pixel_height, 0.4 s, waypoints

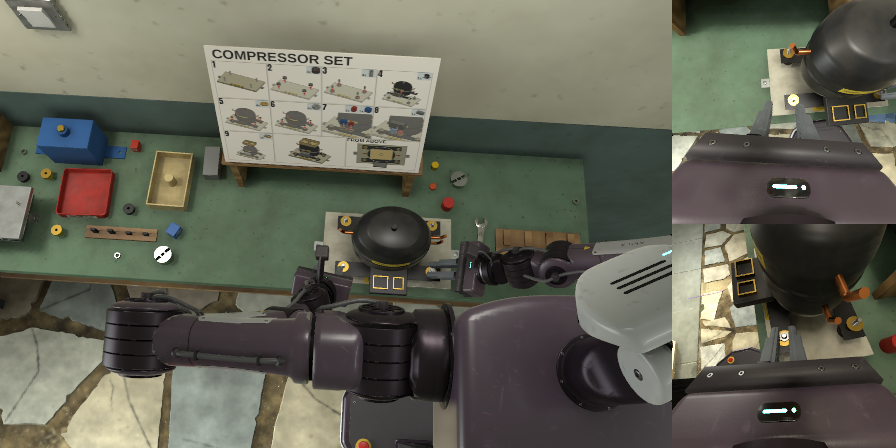R 220 1280 324, -72 68 15, 20 -1 98, 12. L -13 1209 307, 13 82 56, 97 0 -23, 32. Base. Camera 1339, 0 95 32, 100 0 0

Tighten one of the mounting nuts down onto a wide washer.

R433268058500534500498 L328269130 B500500500
